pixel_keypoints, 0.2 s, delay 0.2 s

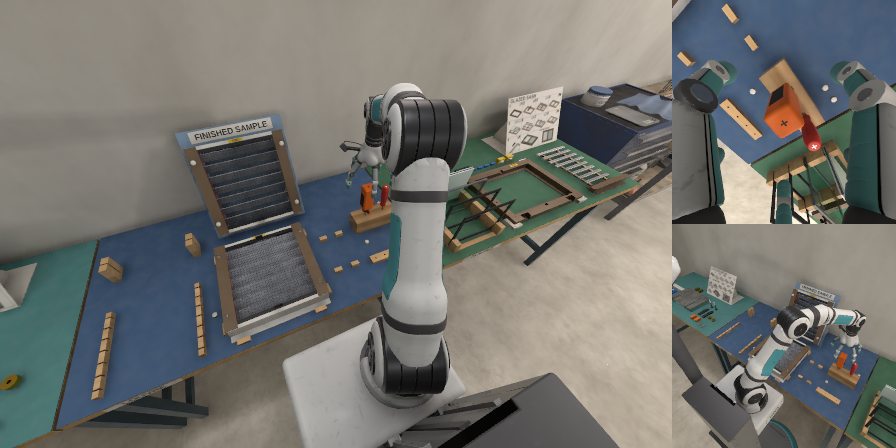R 121 -163 899, 0 64 76, 92 -30 26, 147, tips 0 -81 147, 77 -25 147, 48 66 147, -48 66 147, -77 -25 148. Base. Camera 846, 0 -64 -77

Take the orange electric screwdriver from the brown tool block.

R535401531514449533547434524t500511500i484505500m490486500r511486500l515505500 B500500500
